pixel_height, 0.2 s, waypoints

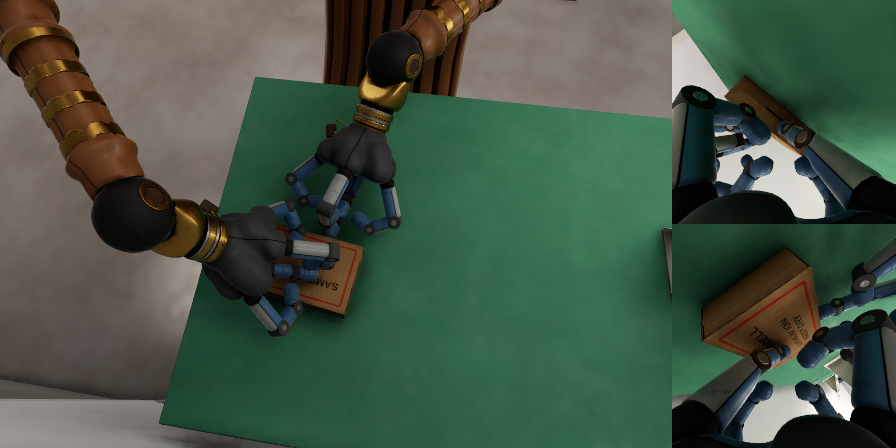R -63 649 183, 59 80 -1, 80 -59 -1, 15, tips 0 0 178, 34 0 133, 0 35 132, -34 0 132. L -31 674 263, -35 60 -72, 26 80 54, 14, tips 0 0 179, 34 0 132, 0 -34 132, -34 0 132. Base. Camera 708, -3 93 38, 100 3 0

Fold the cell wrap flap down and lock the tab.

R309273054499500501513t500487507i500500500m500500500r500500501 L331230034500500501486t500496497i500501501m500500500r500500500 B500500500
